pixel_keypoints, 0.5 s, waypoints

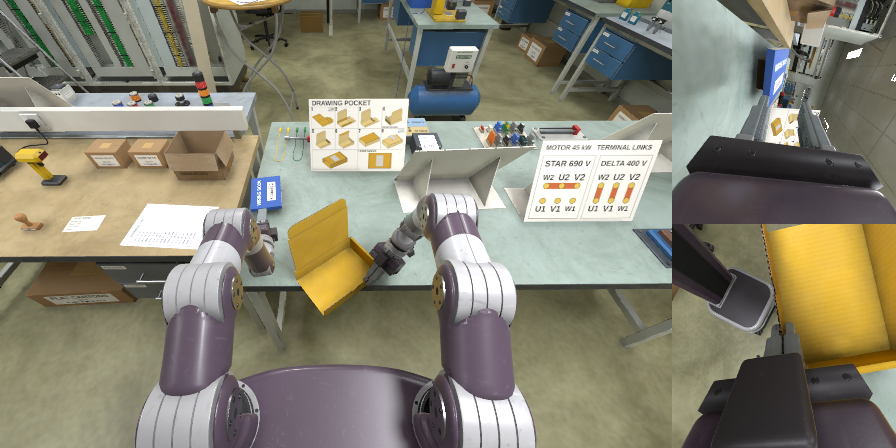R 105 177 887, -52 75 40, -59 -66 47, 7. L -252 -22 980, -17 -63 76, -3 -77 -64, 42. Base. Head 0 50. Camera 828, 0 -64 -77

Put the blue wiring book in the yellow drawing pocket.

R558534514539579513535574507 L428509540426467538429487536 B500500500 E500500
